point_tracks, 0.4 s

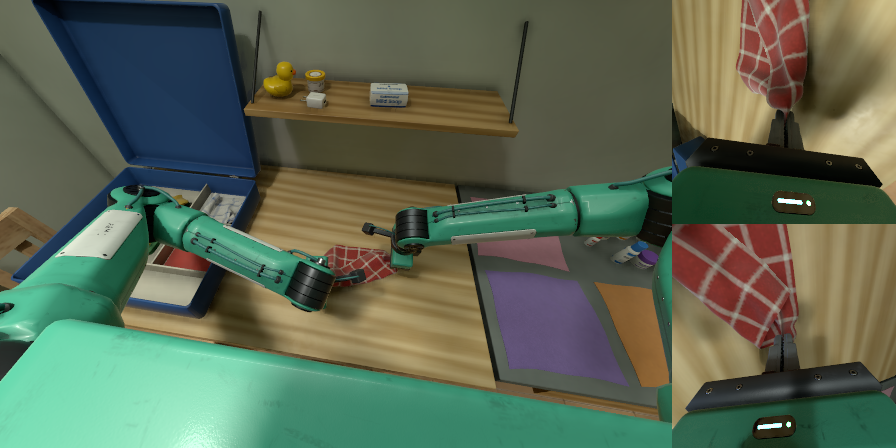R 168 95 709, 3 40 91, 15 -91 40, 2. L -41 145 647, 1 17 98, -3 98 -17, 3. Base. Head 9 52. Camera 647, 0 -62 -79
0: (402.8, 242.1, 0.599)
1: (393.4, 259.8, 0.705)
2: (393.9, 252.5, 0.713)
10: (314.8, 281.2, 0.529)
11: (319.0, 282.9, 0.645)
12: (319.3, 274.0, 0.649)
base: (0.000, 0.000, 0.000)
head: (0.152, 0.899)

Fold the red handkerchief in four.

0: (402.8, 241.8, 0.600)
1: (393.5, 259.5, 0.705)
2: (393.9, 252.8, 0.713)
10: (314.7, 283.4, 0.532)
11: (318.9, 284.2, 0.648)
12: (319.2, 276.4, 0.652)
head: (0.149, 0.899)
